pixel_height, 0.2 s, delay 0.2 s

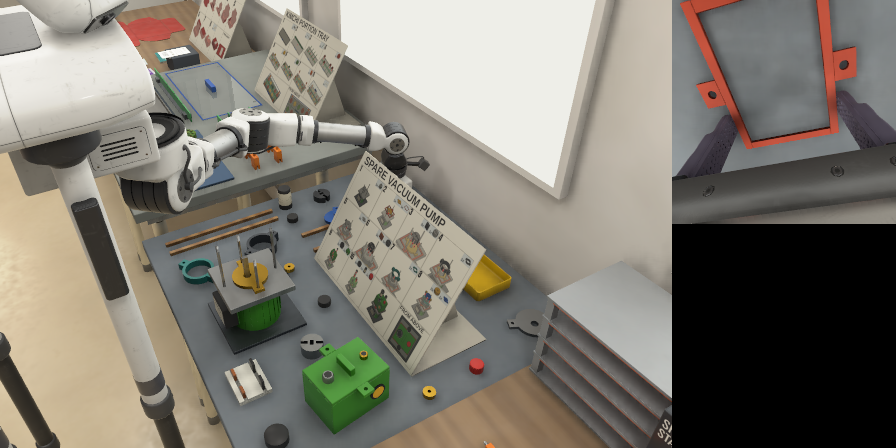R 123 941 1306, 0 100 0, 48 0 -88, 99. Base. Camera 953, -2 60 80, 100 3 0

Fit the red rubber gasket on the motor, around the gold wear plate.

R392206026500500500494 B500500500
